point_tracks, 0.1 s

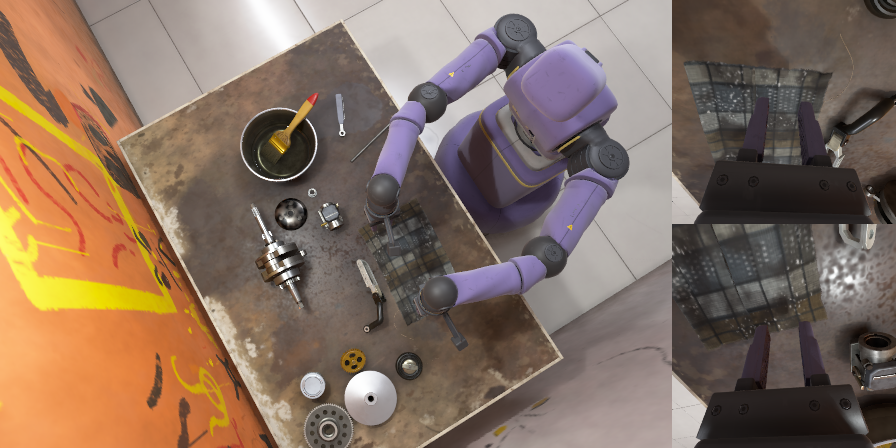R 104 -1 1144, 7 37 93, -94 34 -7, 26. L 204 185 1109, 4 31 95, -93 36 -7, 27. Camera 1185, -1 -18 -98
0: (381.4, 201.5, 1.032)
1: (389.6, 219.3, 1.145)
2: (370.8, 226.0, 1.142)
10: (434.7, 297.1, 0.995)
11: (417.2, 309.9, 1.107)
12: (436.3, 302.1, 1.111)

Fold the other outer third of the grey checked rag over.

0: (375.7, 199.3, 1.033)
1: (384.5, 223.2, 1.140)
2: (366.2, 227.7, 1.138)
10: (427.1, 294.0, 0.996)
11: (412.0, 311.2, 1.104)
12: (430.6, 305.6, 1.107)
